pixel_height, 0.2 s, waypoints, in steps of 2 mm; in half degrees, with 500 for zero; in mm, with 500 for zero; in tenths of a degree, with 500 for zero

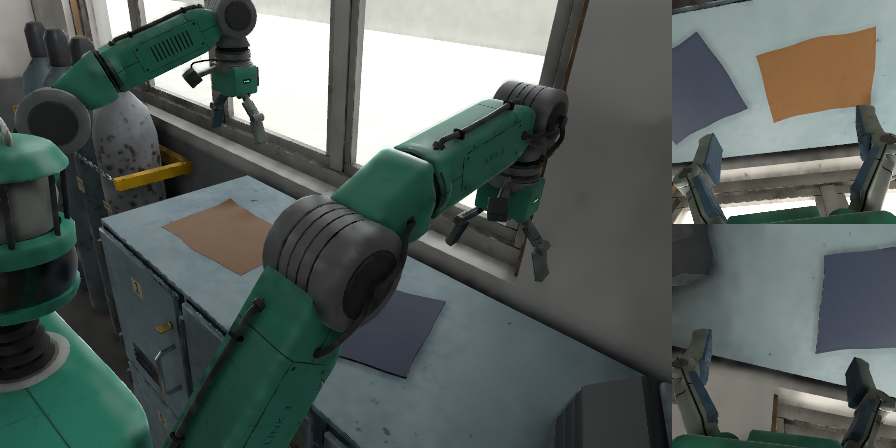R 245 370 595, 0 100 0, -75 0 66, 116. L -181 296 905, 0 100 0, -75 0 66, 116. Base. Camera 1649, 2 47 88, 100 -4 0

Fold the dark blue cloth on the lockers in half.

R489260639500492499460 L237136676501505500460 B500500500
